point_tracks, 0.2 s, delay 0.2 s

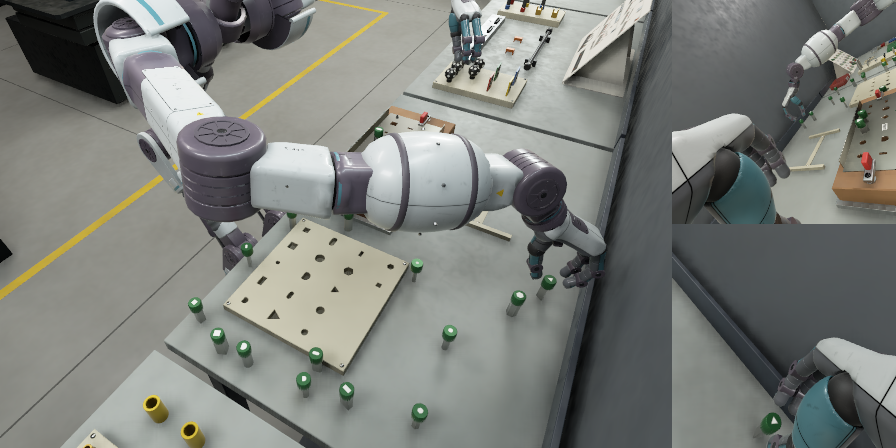R 405 91 811, 0 71 71, 99 11 -11, 35, tips 21 31 153, 34 85 155, 9 86 155. L 358 -474 1225, 7 93 37, -14 -35 92, 50, tips 21 -23 154, 30 -93 154, 6 -93 154. Base. Camera 1567, 0 -70 -71
0: (577.5, 226.9, 0.726)
1: (537.1, 270.1, 0.814)
2: (567.7, 273.7, 0.808)
3: (0.021, 0.031, 0.153)
4: (0.034, 0.085, 0.155)
5: (0.009, 0.086, 0.155)
10: (463.6, 7.2, 1.181)
11: (457.2, 54.6, 1.257)
12: (467.5, 54.4, 1.192)
13: (0.021, -0.023, 0.154)
14: (0.030, -0.093, 0.154)
15: (0.006, -0.093, 0.154)
base: (0.000, 0.000, 0.000)

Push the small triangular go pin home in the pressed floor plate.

0: (573.0, 233.9, 0.743)
1: (537.8, 276.0, 0.831)
2: (559.9, 278.6, 0.826)
3: (0.021, 0.037, 0.153)
4: (0.034, 0.075, 0.155)
5: (0.009, 0.077, 0.155)
10: (463.7, 7.3, 1.181)
11: (457.3, 54.6, 1.257)
12: (467.5, 54.5, 1.193)
